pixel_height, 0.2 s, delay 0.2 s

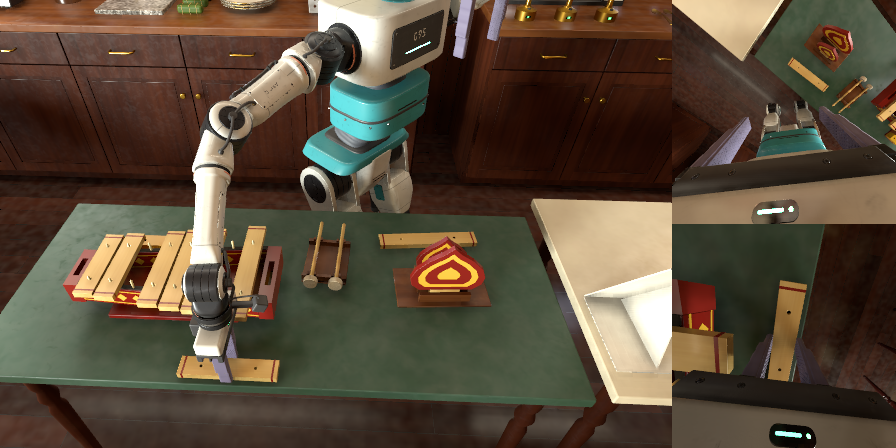R -217 850 498, -1 100 0, -5 0 -100, 41. L 312 391 1016, 0 100 0, -70 0 -72, 128. Base. Camera 871, 0 68 74, 100 0 0

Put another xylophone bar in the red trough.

R223351075500500500490 L476041481 B500500500
